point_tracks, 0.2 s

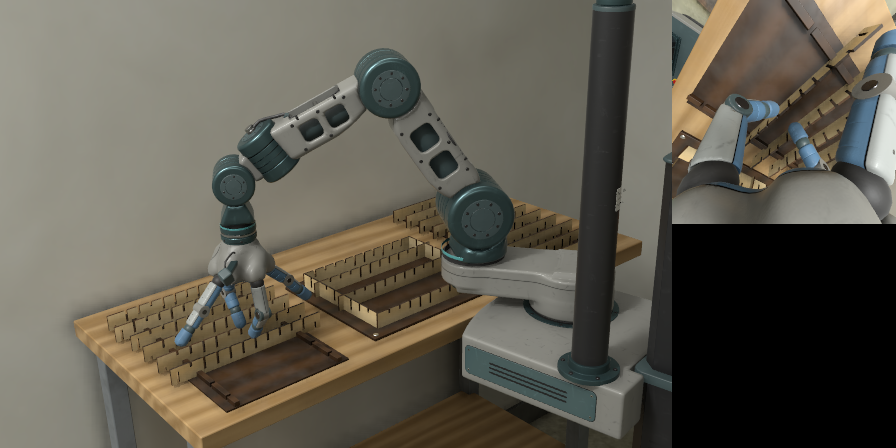R -153 171 1518, 4 93 37, -60 -27 75, 25, tips 0 -22 157, 124 0 138, 0 22 158, -124 0 138. Base. Camera 776, -4 -93 -37
0: (240.2, 259.0, 1.474)
1: (253.0, 327.5, 1.501)
2: (239.2, 318.2, 1.535)
3: (0.000, -0.022, 0.157)
4: (0.124, 0.000, 0.138)
5: (0.000, 0.022, 0.158)
6: (-0.124, 0.000, 0.138)
base: (0.000, 0.000, 0.000)

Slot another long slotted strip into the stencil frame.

0: (240.3, 260.2, 1.474)
1: (253.0, 328.6, 1.502)
2: (239.2, 319.3, 1.536)
6: (-0.123, 0.000, 0.139)
base: (0.000, 0.000, 0.001)
